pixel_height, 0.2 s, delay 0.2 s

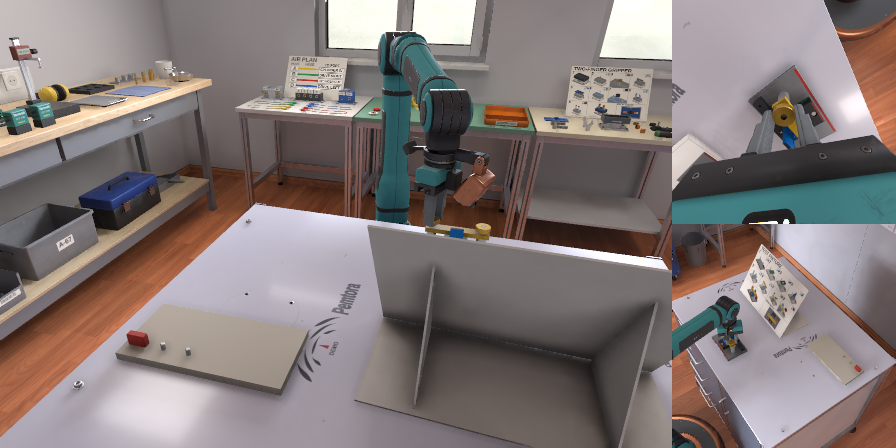R 209 427 840, 0 100 0, 64 0 77, 29. Base. Camera 520, 0 47 88, 100 0 0

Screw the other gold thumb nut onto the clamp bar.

R432216093500623500490 B500500500
